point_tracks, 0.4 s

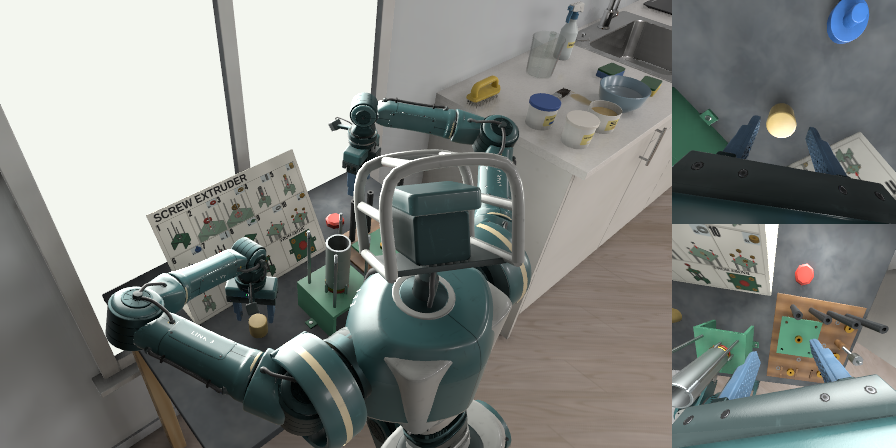R 58 -105 1361, -3 73 68, 46 -59 66, 70. L -191 218 1281, -3 73 68, -100 -7 4, 64. Base. Camera 1090, 2 -73 -68
0: (360.9, 141.5, 1.279)
1: (350.2, 191.2, 1.331)
2: (365.7, 171.8, 1.390)
10: (250.4, 281.6, 1.199)
11: (236.9, 313.4, 1.282)
12: (271.9, 316.2, 1.279)
base: (0.000, 0.000, 0.000)

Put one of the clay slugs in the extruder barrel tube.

0: (360.4, 154.1, 1.311)
1: (349.9, 202.1, 1.363)
2: (365.0, 182.5, 1.422)
10: (250.1, 281.5, 1.198)
11: (236.6, 313.2, 1.282)
12: (271.7, 316.1, 1.279)
